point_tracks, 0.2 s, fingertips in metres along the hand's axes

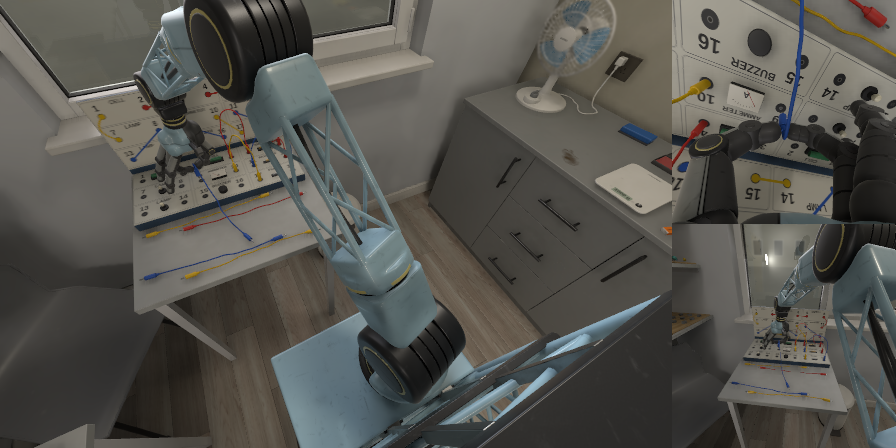R -453 -176 892, -13 54 83, -71 53 -46, 4, tips 0 -16 158, 30 95 176, 0 12 161, -30 95 176. Base. Camera 692, 0 -60 -80
0: (181.4, 138.1, 0.793)
1: (197.0, 166.3, 0.897)
2: (189.9, 169.6, 0.886)
3 thumb: (0.000, -0.016, 0.158)
4 index: (0.030, 0.095, 0.176)
5 middle: (0.000, 0.012, 0.161)
6 ring: (-0.030, 0.095, 0.176)
base: (0.000, 0.000, 0.000)

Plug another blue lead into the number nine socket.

0: (181.4, 138.8, 0.798)
1: (197.5, 167.6, 0.901)
2: (191.7, 170.4, 0.892)
3 thumb: (0.000, -0.008, 0.154)
5 middle: (0.000, -0.001, 0.153)
